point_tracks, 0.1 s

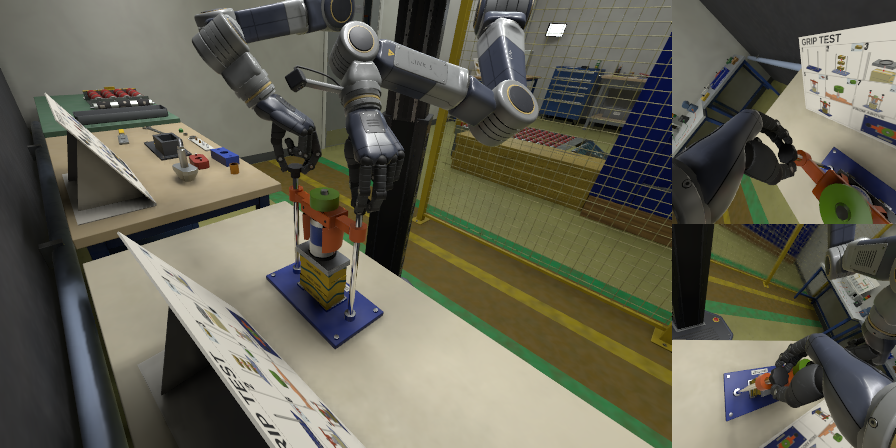R -83 -120 633, -4 86 51, 100 2 6, 26, tips 15 26 125, 25 66 127, 7 66 126, -10 40 66, -22 39 59. L 41 -40 513, -5 86 51, -33 -50 80, 26, tips 13 -25 125, 24 -65 126, 6 -66 126, -10 -40 66, -22 -39 60. Base. Camera 517, 5 -86 -51
0: (292.7, 101.5, 0.572)
1: (283.0, 163.7, 0.632)
2: (305.6, 164.3, 0.634)
3: (0.015, 0.026, 0.125)
4: (0.025, 0.066, 0.127)
5: (0.007, 0.066, 0.126)
6: (-0.010, 0.040, 0.066)
7: (-0.022, 0.039, 0.059)
10: (367.1, 124.3, 0.452)
11: (354.4, 192.9, 0.531)
12: (365.3, 204.9, 0.495)
13: (0.013, -0.025, 0.125)
14: (0.024, -0.065, 0.126)
15: (0.006, -0.066, 0.126)
16: (-0.010, -0.040, 0.066)
17: (-0.022, -0.039, 0.060)
base: (0.000, 0.000, 0.000)

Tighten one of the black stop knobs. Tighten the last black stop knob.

0: (292.5, 101.9, 0.572)
1: (286.2, 163.8, 0.634)
2: (300.9, 164.7, 0.634)
3: (0.017, 0.043, 0.119)
4: (0.022, 0.058, 0.123)
5: (0.006, 0.060, 0.122)
6: (-0.010, 0.040, 0.064)
7: (-0.021, 0.039, 0.057)
10: (367.4, 124.8, 0.453)
11: (357.0, 194.9, 0.527)
12: (362.9, 203.0, 0.502)
13: (0.017, -0.041, 0.119)
14: (0.023, -0.057, 0.123)
15: (0.006, -0.059, 0.122)
16: (-0.010, -0.040, 0.064)
17: (-0.021, -0.039, 0.058)
